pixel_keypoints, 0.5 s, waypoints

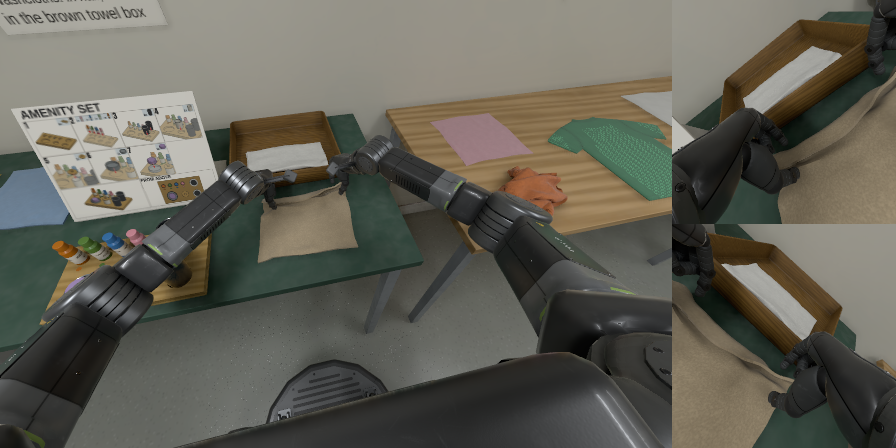R 2 -122 795, -13 57 81, -49 -75 45, 23, tips 15 19 124, 16 71 126, 6 44 70, -10 41 64, -22 40 57. L -187 -77 763, 8 52 85, 16 84 -52, 23, tips 15 -19 124, 16 -70 126, 6 -44 71, -10 -41 63, -22 -40 56. Base. Head -12 52. Camera 596, 0 -60 -80

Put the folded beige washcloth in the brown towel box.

R505389488504444486495427492t500495500i500510499m500500504r500500502l500500502 L423409494436462491436442498t500505500i499490500m500501502r500500503l500500503 B500500500
